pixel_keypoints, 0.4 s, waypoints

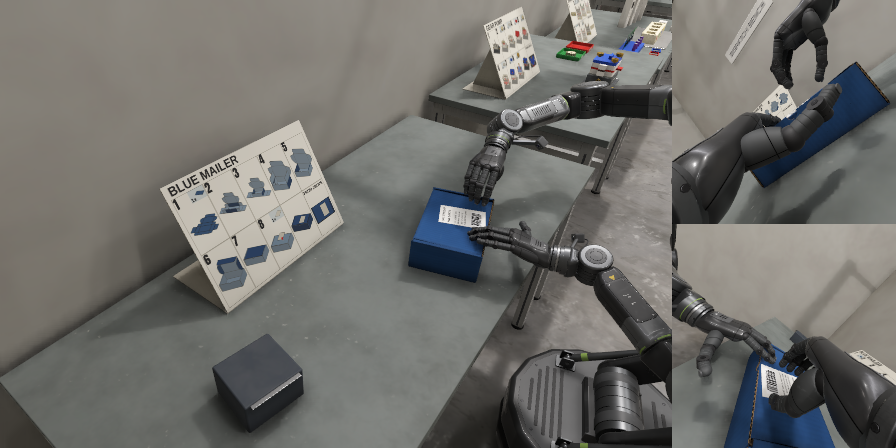R 373 -61 1174, -22 96 18, -43 7 -90, 44, tips 15 18 125, 21 76 126, 4 77 125, -12 76 121, -27 79 110. L 374 74 1139, -68 37 64, 60 77 20, 63, tips 116 -42 49, 23 -118 119, 6 -120 124, -11 -116 118, -31 -112 97. Base. Camera 1550, 1 -80 -60

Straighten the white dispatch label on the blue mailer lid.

R655394514644465502644463499t499499500i500500500l500501499 L696520505658562503642532507t500500500i498496498m497509502r494504502l500500500 B500500500
